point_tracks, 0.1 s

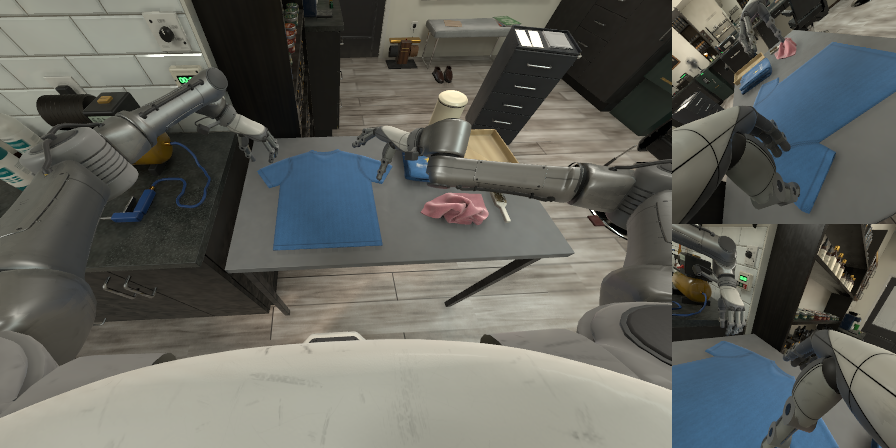R 95 -191 667, -44 41 80, -48 -86 18, 104, tips 9 -10 133, 25 112 135, 6 113 135, -11 113 131. L -256 -227 772, 0 54 84, -100 4 -3, 45, tips 14 -20 134, 25 -81 135, 6 -81 135, -11 -82 131. Base. Camera 613, 0 -54 -84
0: (392.9, 129.1, 0.571)
1: (377.5, 176.1, 0.657)
2: (356.6, 142.4, 0.678)
3: (0.009, -0.010, 0.133)
4: (0.025, 0.112, 0.135)
5: (0.006, 0.113, 0.135)
6: (-0.011, 0.113, 0.131)
10: (249.6, 125.6, 0.671)
11: (251.2, 157.5, 0.772)
12: (270.2, 156.8, 0.773)
13: (0.014, -0.020, 0.134)
14: (0.025, -0.081, 0.135)
15: (0.006, -0.081, 0.135)
16: (-0.011, -0.082, 0.131)
base: (0.000, 0.000, 0.000)

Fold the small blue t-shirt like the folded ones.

0: (350.4, 139.5, 0.565)
1: (348.2, 186.2, 0.651)
2: (319.0, 157.7, 0.667)
5: (0.007, 0.113, 0.135)
10: (249.4, 125.7, 0.672)
11: (251.1, 157.5, 0.772)
12: (270.0, 156.9, 0.774)
13: (0.013, -0.020, 0.134)
